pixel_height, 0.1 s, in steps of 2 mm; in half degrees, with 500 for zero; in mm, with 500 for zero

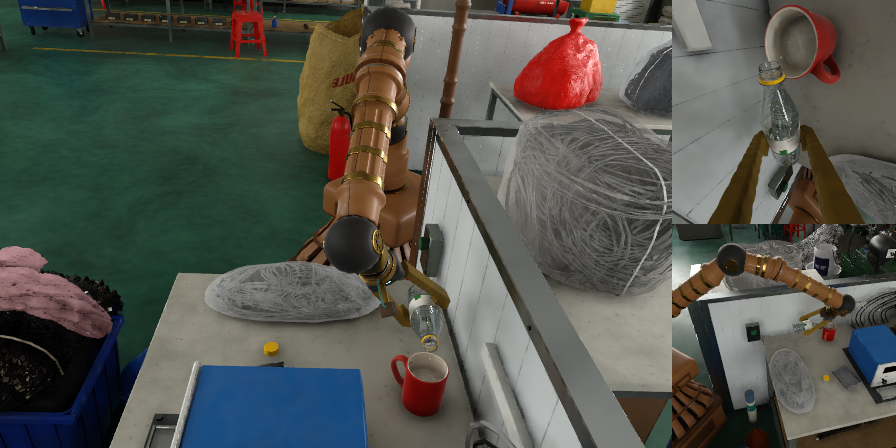R 220 714 881, 52 74 43, -80 59 -5, 63. Camera 1587, 3 51 86, 100 -5 0

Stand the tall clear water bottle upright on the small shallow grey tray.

R421306436494500501486
